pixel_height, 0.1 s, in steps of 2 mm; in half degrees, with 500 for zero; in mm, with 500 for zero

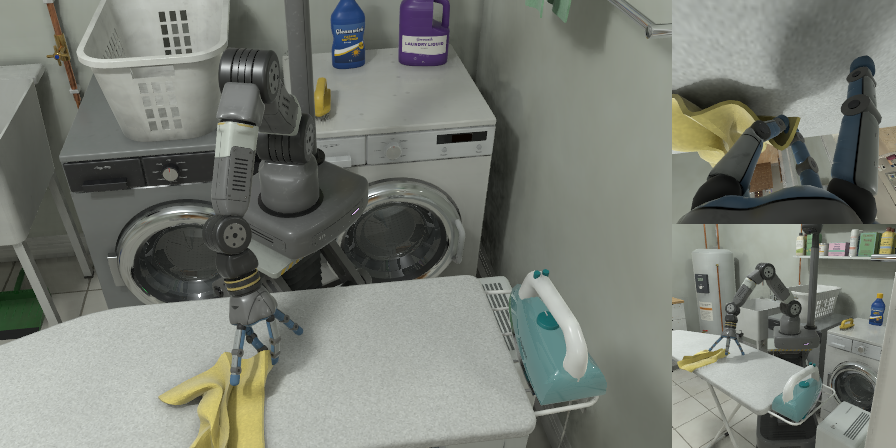R -142 893 789, 26 89 -37, 78 -42 -47, 0, tips 0 -2 124, 84 0 118, 0 7 126, -84 0 118. Camera 1816, -2 61 79, 100 3 0

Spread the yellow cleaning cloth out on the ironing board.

R266343475504499507500t500517489i497500501m500474482r503500501
